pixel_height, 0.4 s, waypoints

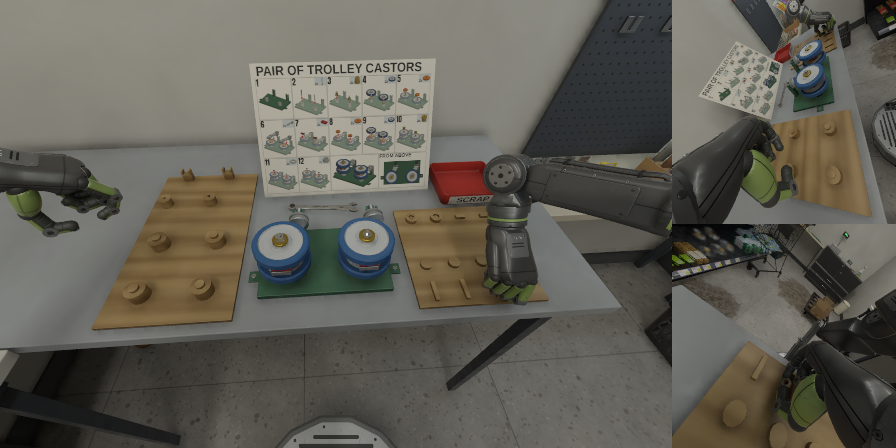R 314 493 275, 1 100 0, 7 0 -100, 3, tips 18 33 106, 18 58 107, 7 44 69, -10 40 61, -21 40 55. L -368 323 288, 0 100 1, -83 1 -56, 13, tips 18 -27 106, 17 -67 107, 6 -44 75, -10 -40 66, -22 -39 59. Base. Head 0 48. Camera 490, 0 74 67, 100 0 0

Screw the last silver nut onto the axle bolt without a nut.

R504287000501490485497t500501500i500497500m500500498r500501499l500500499 L092224167500500500501t500500500i500500500m500500500r500500500l500500500 B500500500 E501499
